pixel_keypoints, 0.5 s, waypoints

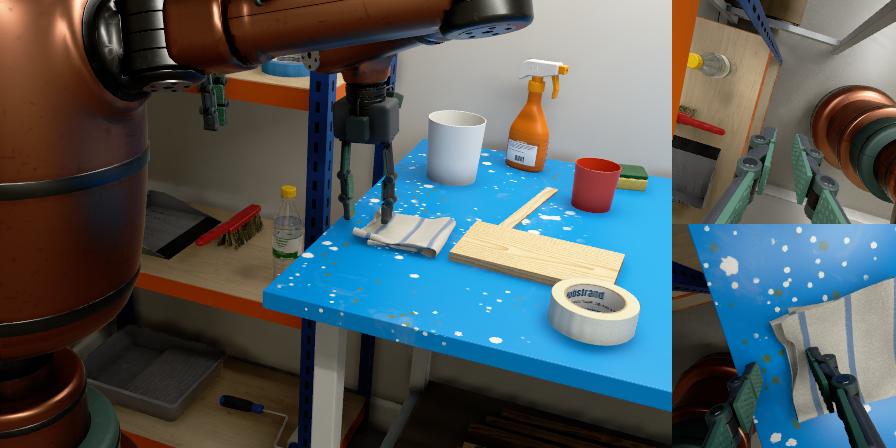R 53 -27 1275, 3 92 38, 93 11 -34, 52. L -214 -191 1359, 1 90 44, -35 41 -84, 20. Camera 522, 5 -91 -41

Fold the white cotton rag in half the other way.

R529374502510475501551482501 L373237500
